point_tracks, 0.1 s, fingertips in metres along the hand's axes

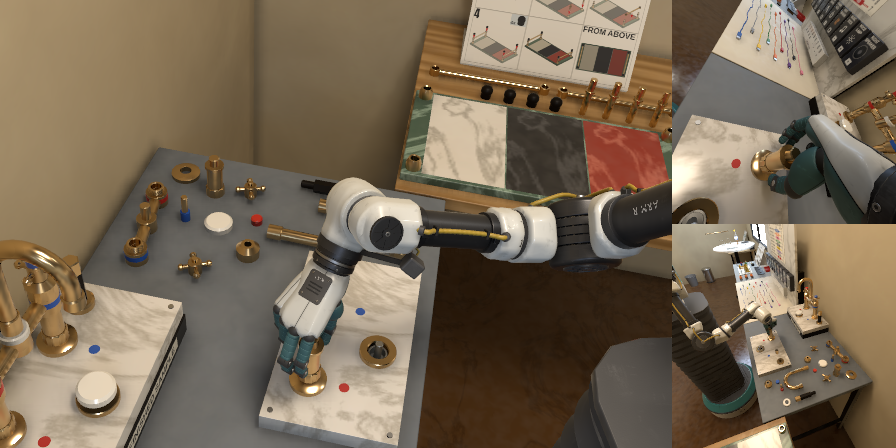R -34 182 1024, -8 71 69, -57 54 -62, 48, tips 15 15 124, 23 79 125, 6 79 125, -10 40 66, -21 39 59. Base. Camera 938, 8 -72 -69
0: (316.7, 296.8, 0.941)
1: (325.0, 335.8, 1.046)
2: (296.8, 367.2, 1.003)
3 thumb: (0.015, 0.015, 0.124)
4 index: (0.023, 0.079, 0.125)
5 middle: (0.006, 0.079, 0.125)
6 ring: (-0.010, 0.040, 0.066)
7 little: (-0.021, 0.039, 0.059)
base: (0.000, 0.000, 0.000)

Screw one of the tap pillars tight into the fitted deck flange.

0: (315.7, 295.7, 0.941)
1: (314.1, 331.9, 1.048)
2: (306.3, 370.7, 0.999)
3 thumb: (0.015, 0.016, 0.124)
6 ring: (-0.010, 0.040, 0.065)
7 little: (-0.021, 0.039, 0.060)
